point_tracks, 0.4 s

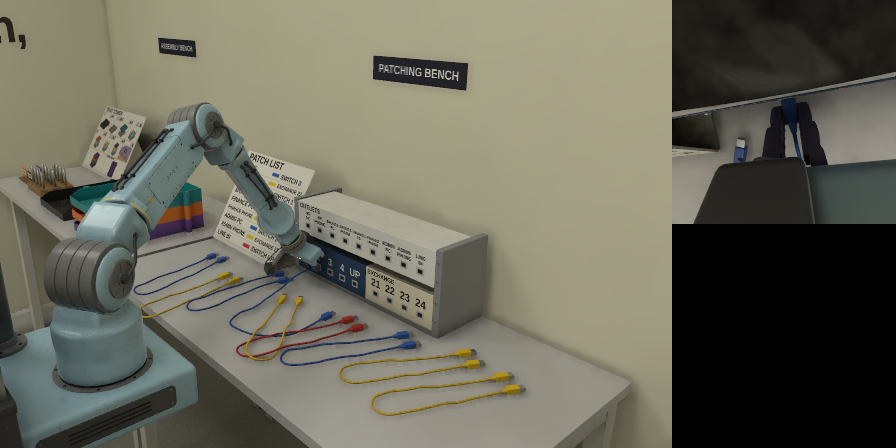R -66 109 1636, 44 64 63, 66 25 -71, 14. Base. Camera 1446, 0 -94 -33
0: (288.6, 235.7, 1.560)
1: (306.4, 261.8, 1.648)
2: (314.3, 265.7, 1.624)
base: (0.000, 0.000, 0.000)

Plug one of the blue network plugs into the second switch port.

0: (287.5, 235.5, 1.558)
1: (303.8, 260.9, 1.651)
2: (315.2, 266.5, 1.616)
